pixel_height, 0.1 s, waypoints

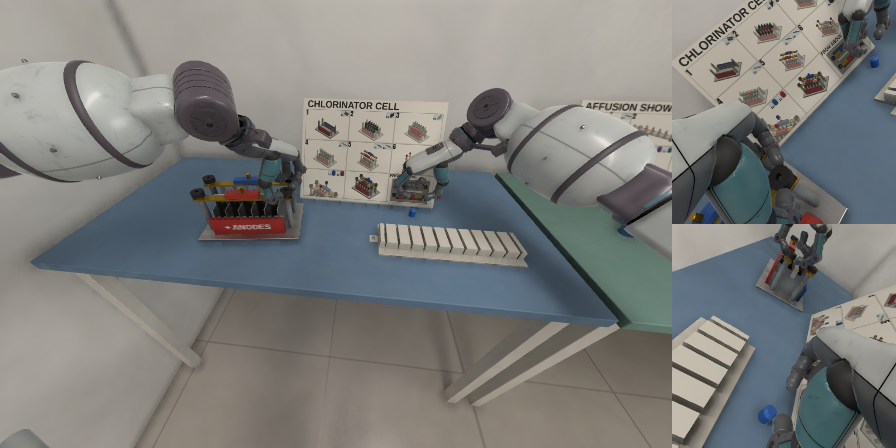R 227 360 530, 1 100 0, -99 0 17, 19, tips 25 31 133, 25 86 135, 9 54 93. L -124 304 466, 0 100 -1, -45 -1 -89, 18, tips 24 -32 133, 27 -84 135, 9 -56 87. Camera 416, 0 65 76, 100 0 0

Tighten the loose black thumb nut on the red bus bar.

R415198057500501500501t500500500i500500500m500500500 L285193113500500500482t502493499i500508499m500500500
